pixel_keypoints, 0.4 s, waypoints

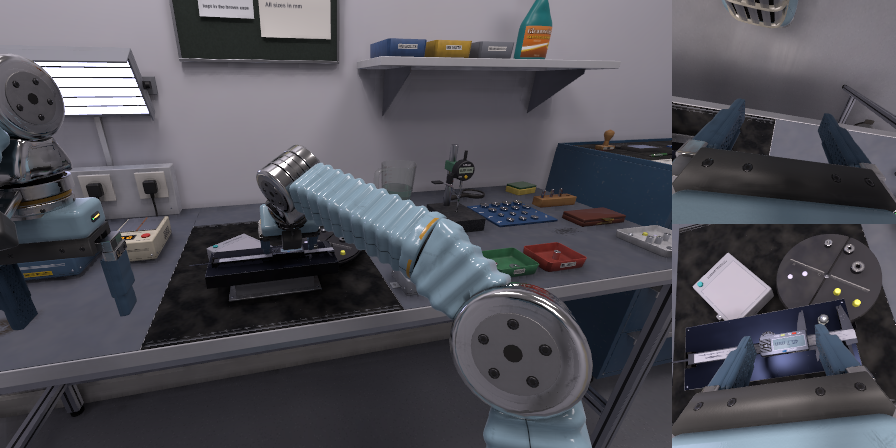R -94 39 641, -14 45 88, 97 -9 20, 76. L -299 95 371, 0 92 40, -97 9 -21, 94. Camera 1194, 0 -92 -40

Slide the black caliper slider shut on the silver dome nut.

R456485511431531510478524509 L203476499183633500295612500
